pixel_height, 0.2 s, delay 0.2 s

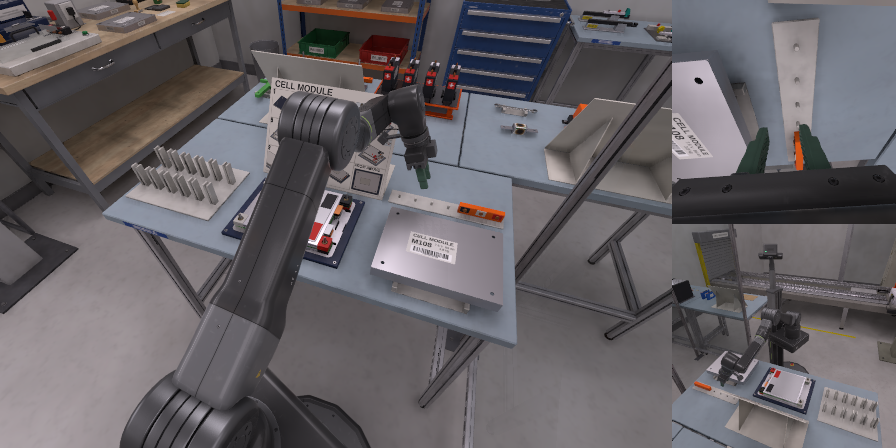R 250 562 677, 35 93 -13, 34 1 94, 35. Base. Head -50 48. Camera 667, 0 74 67, 100 0 0

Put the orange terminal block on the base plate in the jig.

R424179105 B397463500 E500500
